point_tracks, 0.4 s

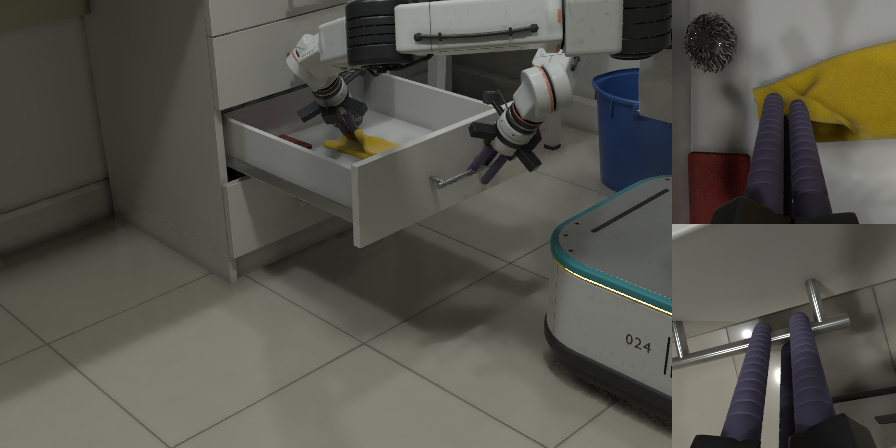R 275 -100 1851, -36 54 76, 36 -67 65, 21. L 29 -207 2067, 30 44 85, 79 39 -48, 8. Camera 789, -4 -89 -45
0: (510.0, 132.3, 1.760)
1: (476.0, 177.6, 1.838)
2: (481.7, 164.1, 1.864)
10: (331.6, 95.0, 1.965)
11: (354.0, 128.3, 2.060)
12: (343.4, 123.7, 2.074)

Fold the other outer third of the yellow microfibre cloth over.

0: (509.9, 132.4, 1.760)
1: (477.2, 174.2, 1.845)
2: (480.0, 167.6, 1.857)
10: (328.6, 100.0, 1.967)
11: (355.3, 133.9, 2.058)
12: (337.5, 126.1, 2.081)
